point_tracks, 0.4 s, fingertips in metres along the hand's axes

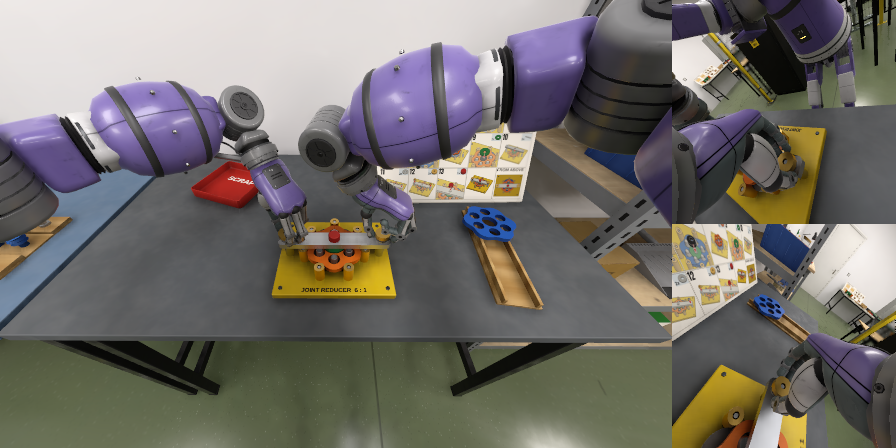R 95 18 450, 0 71 70, 99 8 -8, 30, tips 15 24 124, 24 69 125, 6 69 125, -10 40 66. L -101 18 451, 0 71 71, -69 -51 51, 29, tips 15 -25 124, 23 -69 125, 6 -69 125, -10 -40 66. Base. Head 0 45. Camera 413, 0 -71 -71
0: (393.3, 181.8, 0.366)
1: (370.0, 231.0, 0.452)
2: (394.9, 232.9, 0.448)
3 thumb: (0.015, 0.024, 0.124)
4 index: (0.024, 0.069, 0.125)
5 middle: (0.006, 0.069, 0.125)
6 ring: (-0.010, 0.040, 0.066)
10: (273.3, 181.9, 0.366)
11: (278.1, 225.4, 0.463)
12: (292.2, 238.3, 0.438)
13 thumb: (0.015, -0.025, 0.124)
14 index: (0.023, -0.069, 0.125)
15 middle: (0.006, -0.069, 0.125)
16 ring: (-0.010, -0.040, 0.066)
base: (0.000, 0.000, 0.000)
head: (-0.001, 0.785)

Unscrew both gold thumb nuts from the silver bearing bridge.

0: (393.3, 182.5, 0.366)
1: (375.9, 231.9, 0.452)
2: (388.7, 232.6, 0.450)
3 thumb: (0.022, 0.073, 0.098)
4 index: (0.021, 0.043, 0.116)
5 middle: (0.005, 0.044, 0.113)
6 ring: (-0.010, 0.040, 0.063)
10: (273.5, 181.5, 0.366)
11: (281.4, 228.2, 0.457)
12: (288.9, 234.6, 0.445)
13 thumb: (0.022, -0.075, 0.097)
14 index: (0.020, -0.043, 0.115)
15 middle: (0.005, -0.044, 0.113)
16 ring: (-0.010, -0.040, 0.063)
head: (0.001, 0.784)
